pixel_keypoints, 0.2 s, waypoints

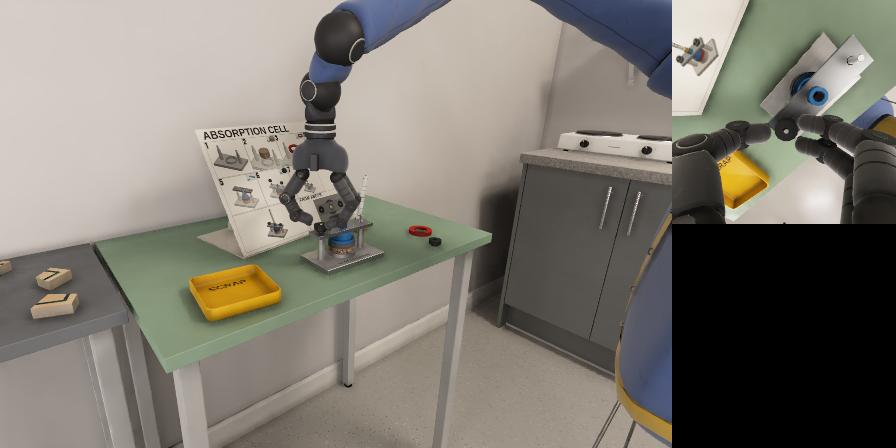R -33 1 821, -2 94 33, 98 9 -20, 29, tips 0 -27 158, 15 25 160, -15 25 160. Base. Camera 359, 1 -94 -33

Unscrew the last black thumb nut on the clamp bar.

R483414502476496511491502492t500500500i500500500m500500500 B500500500
